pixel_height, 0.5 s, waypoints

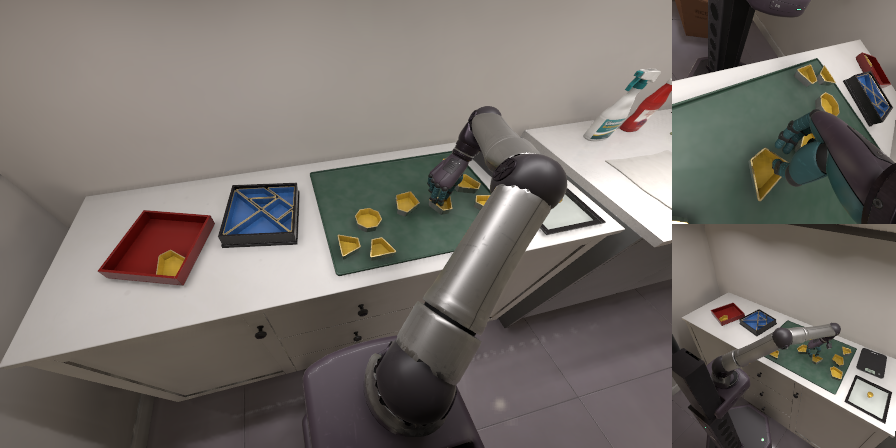R 333 588 582, 11 99 8, -79 14 -60, 14, tips 15 32 124, 24 62 125, 6 61 125, -10 40 66, -21 39 59. Base. Camera 652, 0 77 63, 100 0 0

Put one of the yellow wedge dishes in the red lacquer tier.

R436206028501501500501t500500500i500500500m500500500r500500499l500500500 B500500500
